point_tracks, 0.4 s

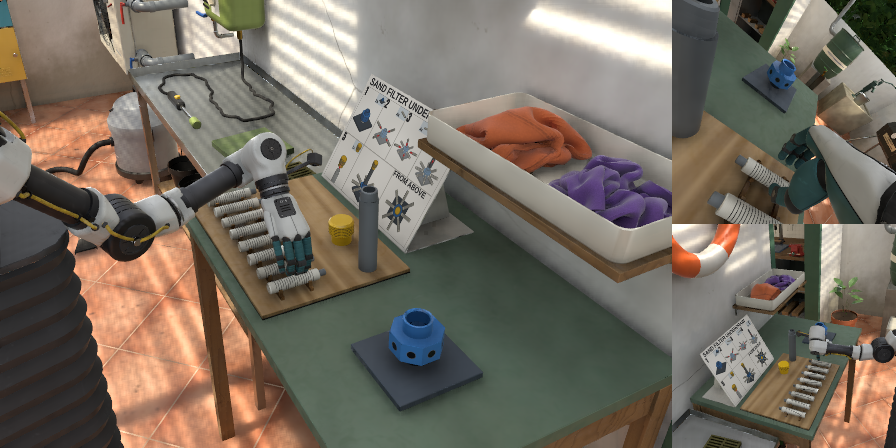R -79 74 1311, 1 85 52, 45 46 -76, 35, tips 15 22 124, 21 72 125, 4 72 125, -12 73 122, -27 75 109. Base. Camera 832, -1 -85 -53
0: (293.1, 208.0, 1.248)
1: (289.9, 253.2, 1.332)
2: (301.1, 267.2, 1.290)
3: (0.015, 0.022, 0.124)
4: (0.021, 0.072, 0.125)
5: (0.004, 0.072, 0.125)
6: (-0.012, 0.073, 0.122)
7: (-0.027, 0.075, 0.109)
base: (0.000, 0.000, 0.000)

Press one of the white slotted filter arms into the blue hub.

0: (294.6, 221.6, 1.269)
1: (291.3, 265.3, 1.352)
2: (302.4, 279.5, 1.310)
5: (0.004, 0.071, 0.125)
